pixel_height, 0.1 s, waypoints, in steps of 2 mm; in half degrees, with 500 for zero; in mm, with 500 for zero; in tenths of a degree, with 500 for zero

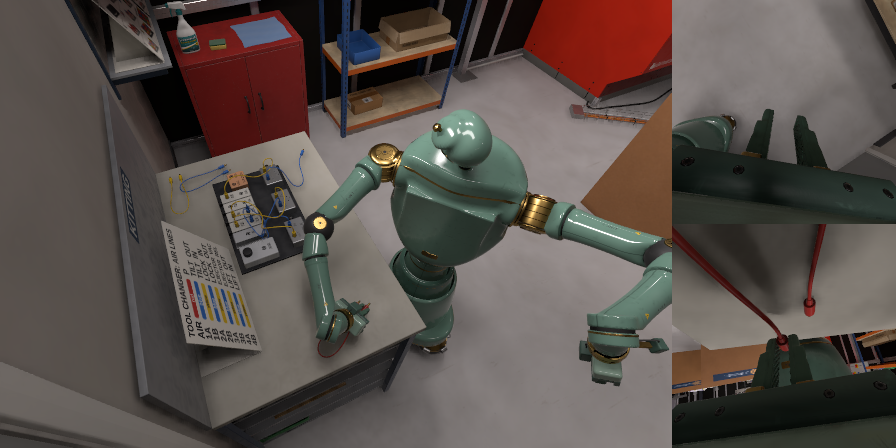R 91 1118 487, 52 66 54, -72 0 70, 12. L 608 873 229, 37 92 -13, -34 0 -94, 26. Base. Camera 2020, 0 80 60, 100 0 0

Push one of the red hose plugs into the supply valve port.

R360297481508506511488 L598371573500500501500 B500500500
